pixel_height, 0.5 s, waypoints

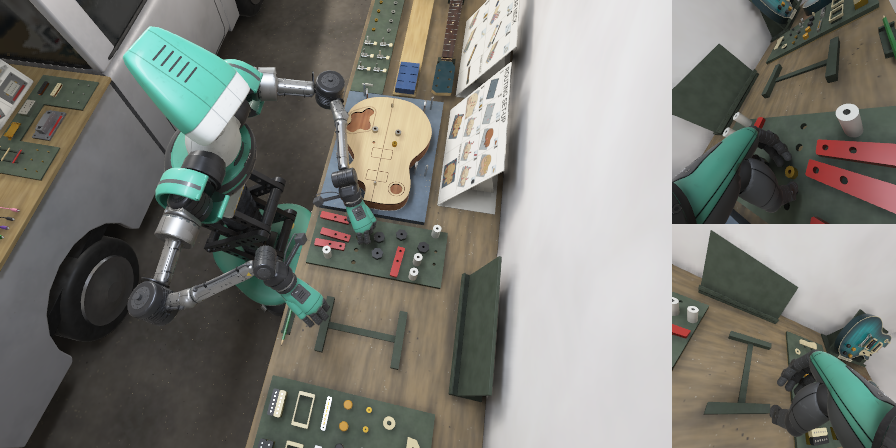R -143 1096 287, 0 100 1, 79 1 -61, 28, tips 15 25 124, 21 68 125, 4 69 125, -12 69 122, -27 71 109. L -25 1278 569, 0 100 0, -46 -1 89, 29, tips 15 -25 124, 24 -69 126, 6 -69 125, -10 -40 66, -22 -39 60. Base. Camera 1303, -7 90 43, 100 8 0

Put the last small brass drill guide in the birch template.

R314304206500500500501t500500501i499500500m500500500r500501500l500501500 L357235014500500500492t500495500i500505500m500505500r500500500l500500500 B500500500
